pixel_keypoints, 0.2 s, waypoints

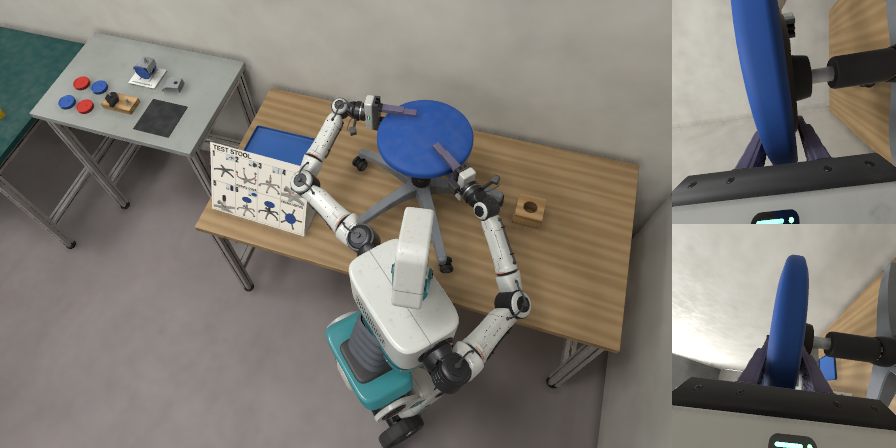R 332 -235 1712, -50 -73 47, 9 49 87, 47. L 265 -363 1792, 96 18 -20, 9 49 87, 47. Base. Camera 1806, -9 -49 -87

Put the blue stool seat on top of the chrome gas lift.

R621431500600384501598399496 L542335499575349496576333501 B500500500
